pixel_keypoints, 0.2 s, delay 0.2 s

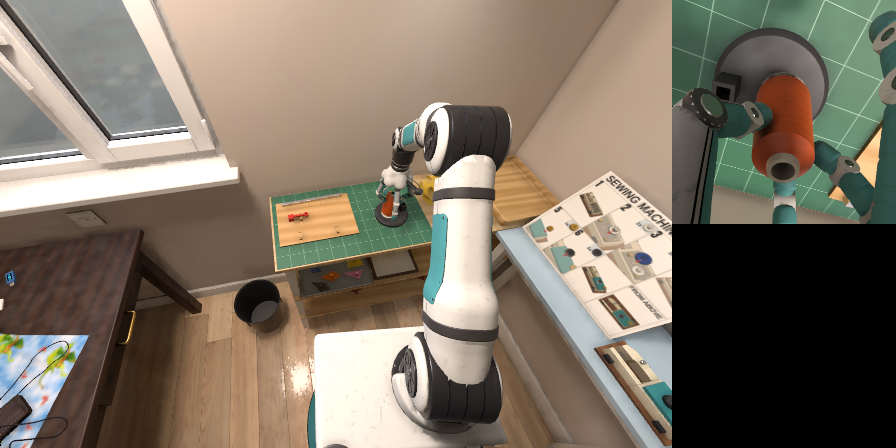R 207 -98 984, 0 59 81, -93 -29 21, 39, tips 0 -28 146, 89 -29 145, 16 22 146, -16 23 146, -89 -29 145. Camera 838, 0 -60 -80

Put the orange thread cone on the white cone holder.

R561418487564459487545451491t500491500i510497494m506507500r494507500l489496493
